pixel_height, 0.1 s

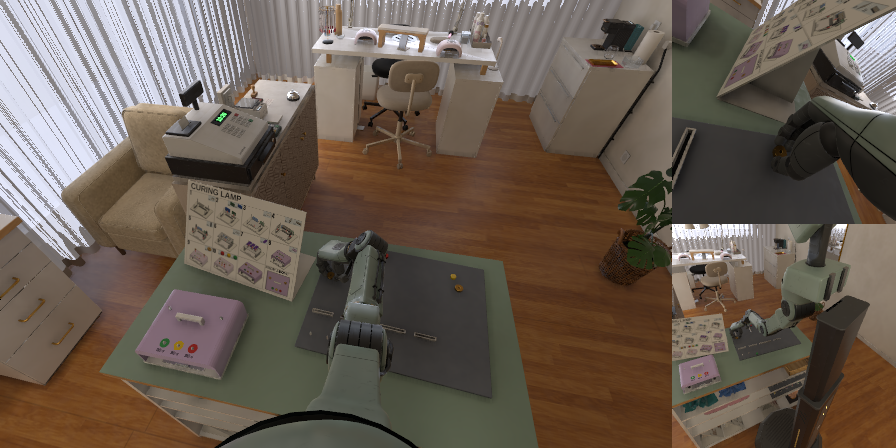R -16 891 634, -3 100 2, -75 -3 67, 19, tips 20 37 149, 31 75 151, 8 75 151, -13 48 80. Base. Camera 921, 0 72 70, 100 0 0

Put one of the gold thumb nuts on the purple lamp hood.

R330273028500500500485t500503499i500496499m500499499r500500500 B500500500
